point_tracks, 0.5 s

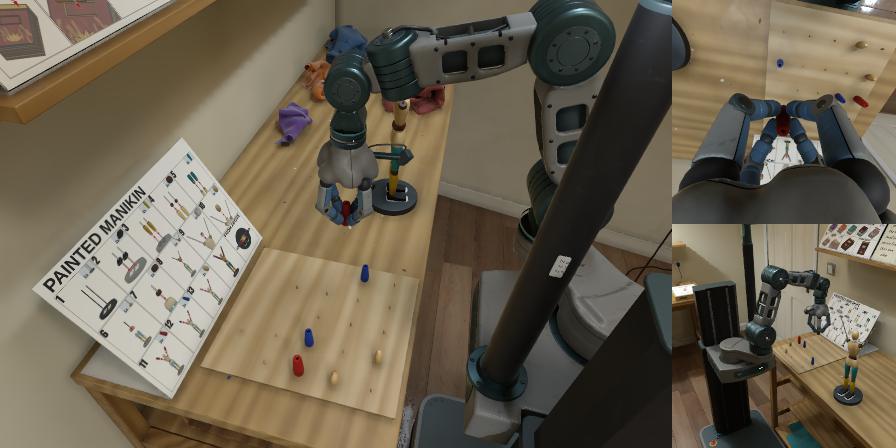R 19 -21 824, 0 73 68, -79 42 -45, 17, tips 0 -18 157, 17 0 157, 0 17 157, -19 0 157. Base. Camera 758, 0 -73 -68
0: (346.4, 159.0, 0.742)
1: (352.5, 207.8, 0.833)
2: (337.4, 215.6, 0.816)
3: (0.000, -0.018, 0.157)
4: (0.017, 0.000, 0.157)
5: (0.000, 0.017, 0.157)
6: (-0.019, 0.000, 0.157)
base: (0.000, 0.000, 0.000)

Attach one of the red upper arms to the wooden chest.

0: (363.1, 97.4, 0.693)
1: (365.0, 157.6, 0.780)
2: (355.8, 162.2, 0.770)
3: (0.000, -0.017, 0.157)
4: (0.013, 0.000, 0.156)
5: (0.000, 0.014, 0.155)
6: (-0.015, 0.000, 0.156)
